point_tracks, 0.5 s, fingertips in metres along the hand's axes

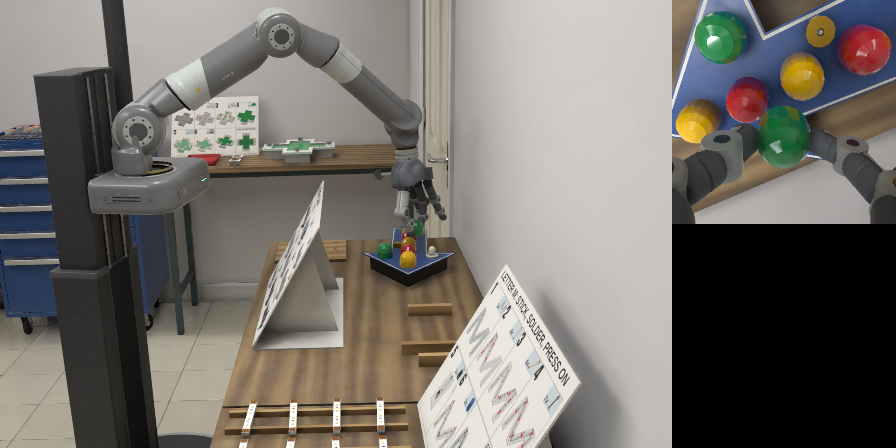R 210 1 2035, 14 96 23, 55 -27 79, 35, tips 0 -31 175, 30 105 172, 0 27 178, -30 102 174. Base. Camera 700, -3 -96 -28
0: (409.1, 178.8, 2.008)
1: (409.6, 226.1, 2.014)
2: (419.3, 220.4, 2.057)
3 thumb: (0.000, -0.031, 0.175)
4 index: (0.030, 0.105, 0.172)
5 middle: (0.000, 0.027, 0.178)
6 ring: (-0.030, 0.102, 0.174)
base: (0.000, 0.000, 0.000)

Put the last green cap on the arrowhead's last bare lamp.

0: (425.2, 188.3, 1.987)
1: (428.3, 235.1, 2.000)
2: (433.5, 230.5, 2.034)
3 thumb: (0.000, -0.014, 0.169)
4 index: (0.030, 0.104, 0.172)
5 middle: (0.000, 0.000, 0.168)
6 ring: (-0.030, 0.108, 0.170)
